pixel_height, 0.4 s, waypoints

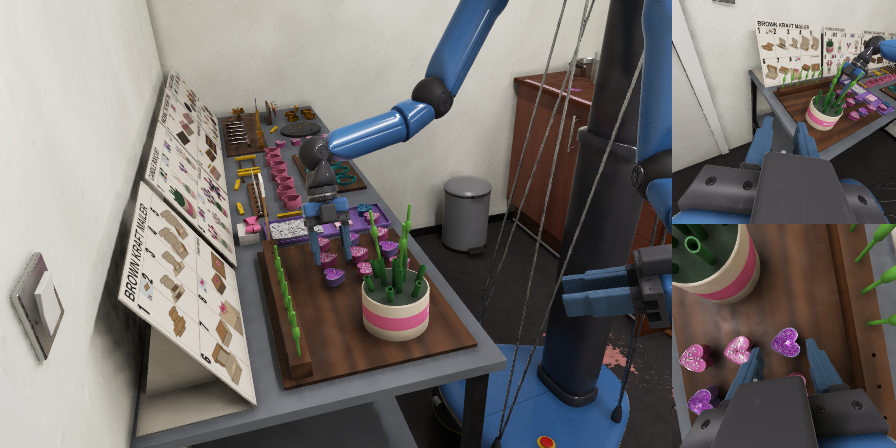R -44 584 926, 10 90 -41, -97 0 -24, 57. L 276 403 517, -88 34 33, 35 0 94, 30. Base. Camera 660, -3 48 88, 100 6 0

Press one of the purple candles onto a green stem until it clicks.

R334274038 L574294257 B500500500
